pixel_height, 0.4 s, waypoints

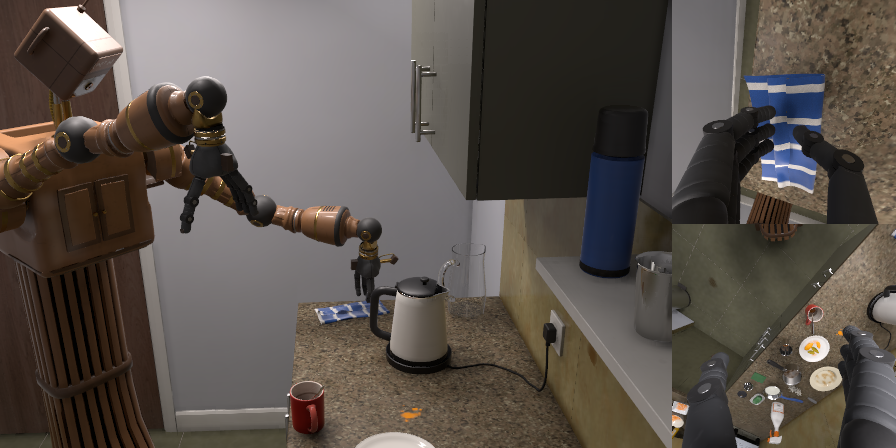R -248 431 1234, 0 100 0, 70 0 72, 126, tips 0 -75 145, 23 74 147, 0 74 147, -23 74 147. L 72 929 1869, -3 99 16, 18 16 -97, 20, tips 0 20 145, 23 -18 146, 0 -18 147, -23 -18 147. Camera 986, -1 35 94, 100 3 0

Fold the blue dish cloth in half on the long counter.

R216214556 L368302033493494498491t500494497i500504499m500505499r500504499
